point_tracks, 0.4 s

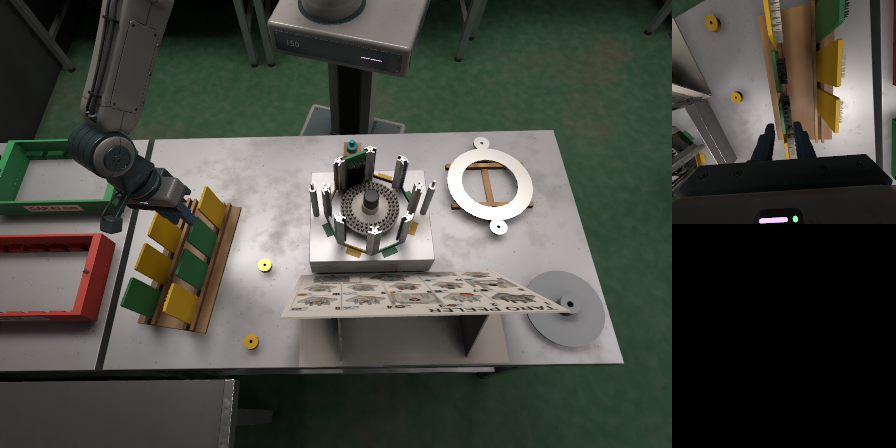R -303 -11 787, 19 44 88, -96 -8 25, 26. Base. Camera 848, -3 -43 -90
0: (144.1, 185.5, 0.682)
1: (191.4, 218.3, 0.782)
2: (171.3, 216.5, 0.793)
base: (0.000, 0.000, 0.000)

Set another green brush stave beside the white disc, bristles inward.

0: (142.9, 187.9, 0.684)
1: (190.0, 220.4, 0.783)
2: (169.8, 218.7, 0.794)
base: (0.000, 0.000, 0.001)
